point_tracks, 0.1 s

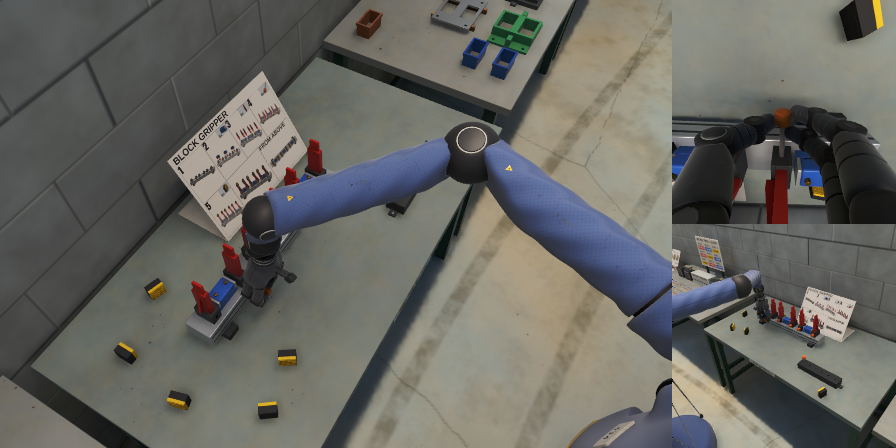R -184 166 1442, -11 52 85, -52 70 -49, 13, tips 0 -21 176, 15 17 177, -15 11 178. Base. Camera 1379, 0 -57 -82
0: (262.6, 266.7, 1.341)
1: (266.5, 283.3, 1.450)
2: (259.0, 293.0, 1.434)
3: (0.000, -0.021, 0.176)
4: (0.015, 0.017, 0.177)
5: (-0.015, 0.011, 0.178)
base: (0.000, 0.000, 0.000)

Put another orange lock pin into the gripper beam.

0: (256.3, 263.6, 1.345)
1: (259.2, 282.2, 1.452)
2: (254.6, 288.1, 1.442)
3: (0.000, -0.010, 0.172)
4: (0.015, 0.006, 0.174)
5: (-0.015, 0.002, 0.174)
